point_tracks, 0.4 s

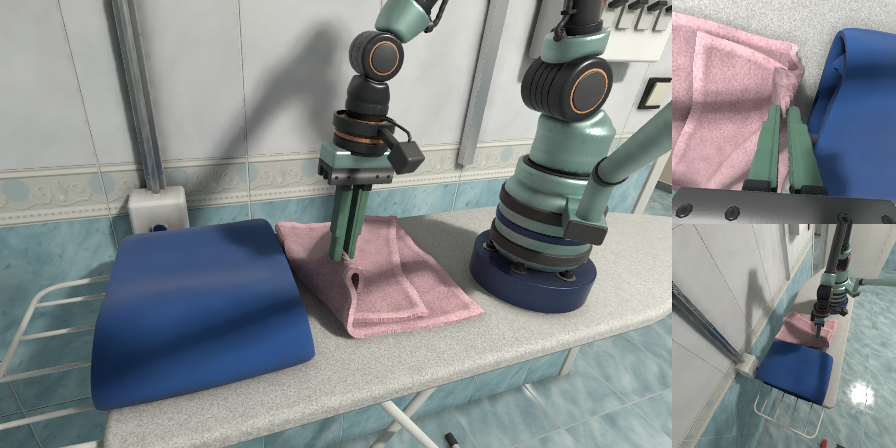R 8 33 509, -14 88 44, -90 7 -42, 7. Camera 1244, 5 -88 -47
0: (356.6, 160.0, 0.456)
1: (350.7, 247.8, 0.515)
2: (331.8, 249.9, 0.503)

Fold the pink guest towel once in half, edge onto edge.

0: (346.6, 170.1, 0.450)
1: (332.2, 259.0, 0.504)
2: (312.1, 258.7, 0.492)
